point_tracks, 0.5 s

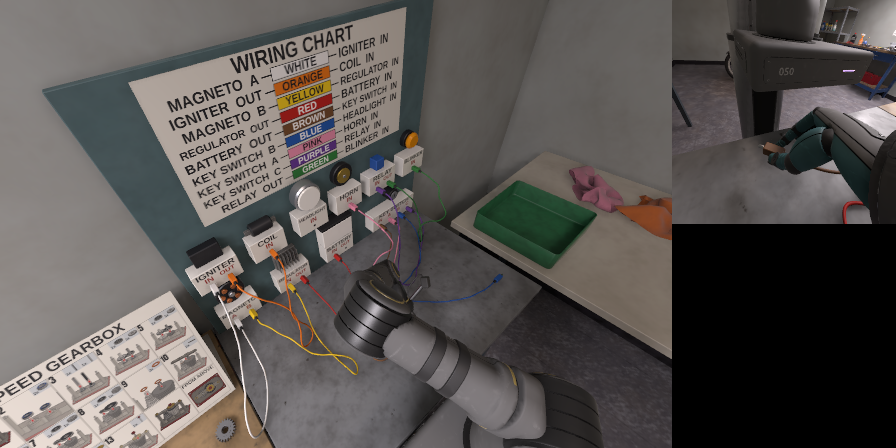R 237 303 744, 66 59 47, -11 69 -71, 3, tips 13 28 105, 13 49 105, 5 38 53. Base. Camera 800, -8 -72 -69
0: (404.6, 325.8, 0.688)
1: (431.3, 342.4, 0.752)
2: (432.4, 351.5, 0.736)
3: (0.013, 0.028, 0.105)
4: (0.013, 0.049, 0.105)
5: (0.005, 0.038, 0.053)
base: (0.000, 0.000, 0.000)

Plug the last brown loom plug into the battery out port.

0: (406.0, 323.9, 0.685)
1: (432.7, 341.9, 0.747)
2: (433.5, 349.9, 0.733)
3: (0.014, 0.038, 0.101)
4: (0.015, 0.039, 0.102)
